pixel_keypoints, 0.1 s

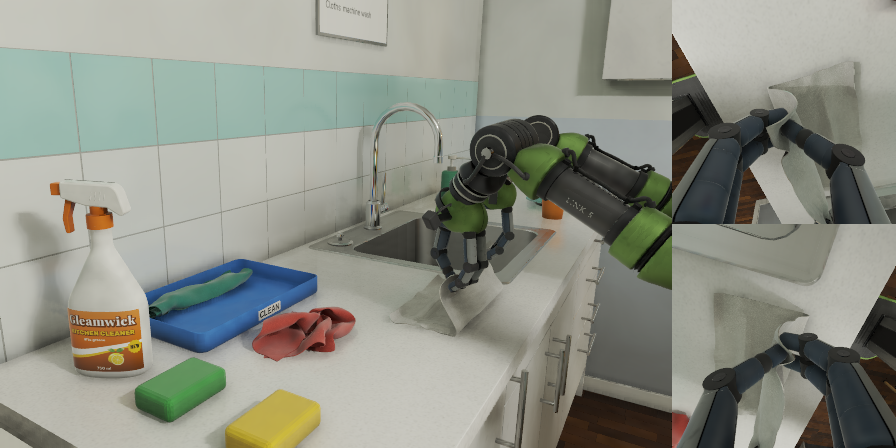R 294 52 1041, -1 97 24, 98 6 -20, 0, tips 0 -5 142, 12 4 144, -12 4 144. L 195 93 870, -1 97 25, -58 -21 79, 0, tips 0 5 142, 12 -5 145, -12 -4 145. Base. Camera 381, 1 -97 -24

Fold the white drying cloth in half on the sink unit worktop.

R633453517628542515639542515t500516491i500488494m500487494 L602481528598586517607590517t500483491i500515493m500514493 B500500500
